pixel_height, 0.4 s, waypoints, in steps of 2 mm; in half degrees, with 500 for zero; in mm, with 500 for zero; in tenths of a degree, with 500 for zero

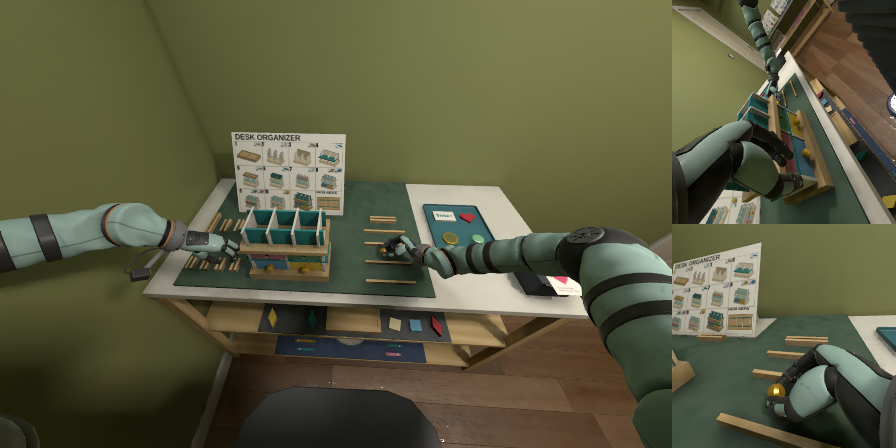R 161 599 451, -77 63 9, 11 0 99, 7, tips 13 26 104, 13 53 105, 5 37 54. L -275 458 317, 0 99 17, -96 5 -27, 20, tips 12 -23 105, 18 -56 105, 4 -56 105. Base. Camera 1435, 0 72 69, 100 0 0

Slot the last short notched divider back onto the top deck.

R385244432496503508493t501508498i501492497m500500501 L223259489500500500499t500499500i500500500m500500500 B500500500
